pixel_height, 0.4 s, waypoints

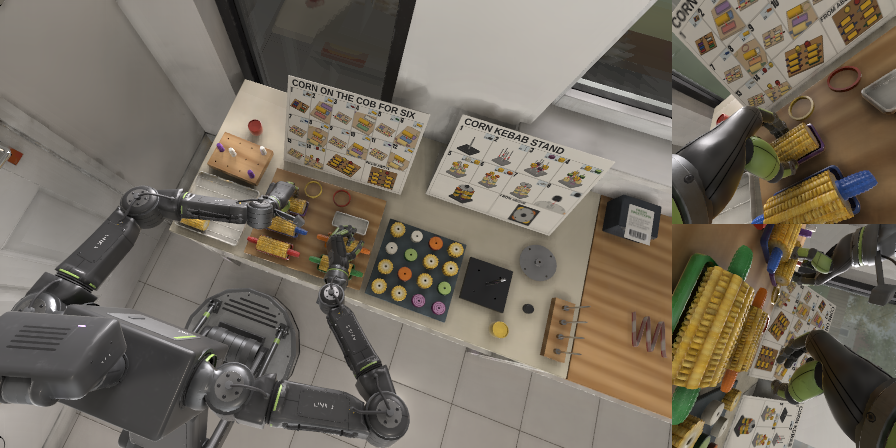R 56 1042 242, 71 46 54, -60 0 80, 26, tips 15 27 124, 24 67 125, 6 68 125, -10 40 66, -21 39 60. L -151 1110 374, 3 100 1, -31 2 -95, 39, tips 15 -21 124, 24 -75 126, 7 -75 125, -10 -42 56, -22 -42 51. Base. Camera 1159, 0 96 26, 100 0 0

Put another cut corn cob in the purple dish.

R355237117500501500501t501499500i500501500m500500500r500500500l500500500 L289202050499501500510t500507500i500494500m500494500r500500501l501501501 B500500500
